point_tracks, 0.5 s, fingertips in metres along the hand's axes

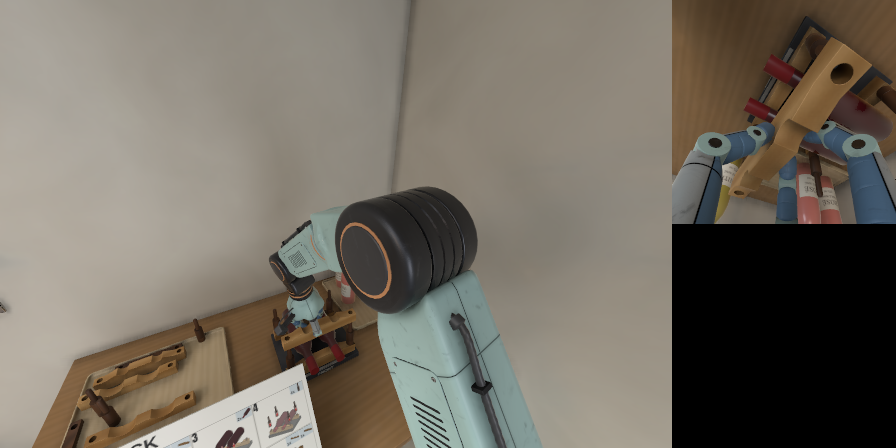R -64 287 678, 14 81 57, -48 -45 76, 29, tips 0 -18 147, 19 16 148, -19 16 148. Base. Camera 743, 0 -90 -44
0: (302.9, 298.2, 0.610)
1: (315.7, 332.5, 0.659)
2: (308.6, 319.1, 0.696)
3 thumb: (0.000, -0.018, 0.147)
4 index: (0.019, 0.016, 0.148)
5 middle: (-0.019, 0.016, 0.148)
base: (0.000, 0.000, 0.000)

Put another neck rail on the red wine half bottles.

0: (303.4, 301.8, 0.616)
1: (314.9, 333.3, 0.671)
2: (310.0, 323.9, 0.697)
3 thumb: (0.000, 0.010, 0.132)
4 index: (0.009, -0.005, 0.140)
5 middle: (-0.009, -0.005, 0.140)
